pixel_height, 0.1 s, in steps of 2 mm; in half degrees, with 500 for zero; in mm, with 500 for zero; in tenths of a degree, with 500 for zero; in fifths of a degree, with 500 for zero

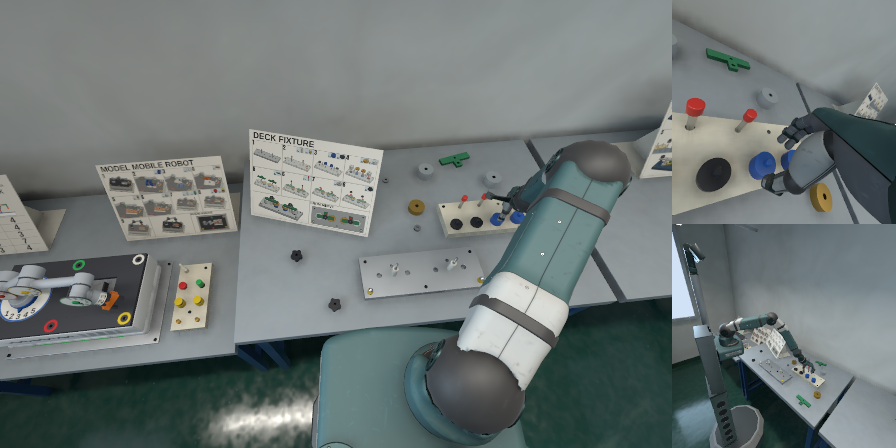R 547 855 582, 0 100 0, 59 -1 81, 52, tips 15 14 125, 24 80 126, 6 81 126. Base. Head 2 58. Camera 947, 0 85 53, 100 0 0

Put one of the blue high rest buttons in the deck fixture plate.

R501213039500500500499t500500500 E500499
